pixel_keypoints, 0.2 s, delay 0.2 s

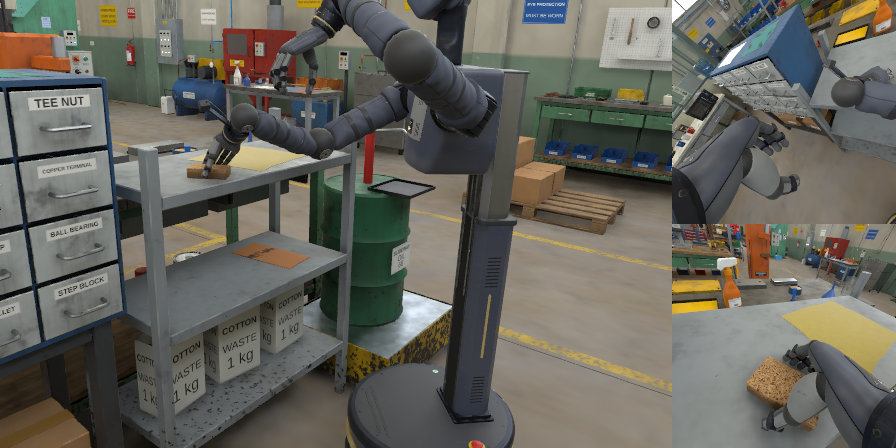R -363 -155 1556, -52 82 23, -16 -36 92, 88, tips 15 -5 124, 21 98 126, 4 98 125, -13 99 122, -27 95 107. L -91 -307 1258, -3 95 31, 97 -4 23, 44, tips 15 -17 125, 21 -76 126, 4 -77 126, -12 -77 122, -27 -79 109. Camera 1375, 4 -95 -31

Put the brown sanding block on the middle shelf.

R390361500369422510371411491t500518500i500484500m500482500r500483500l499484502 L460213500474297501443296499t500500500i500500500m500500500r500500500l500500500
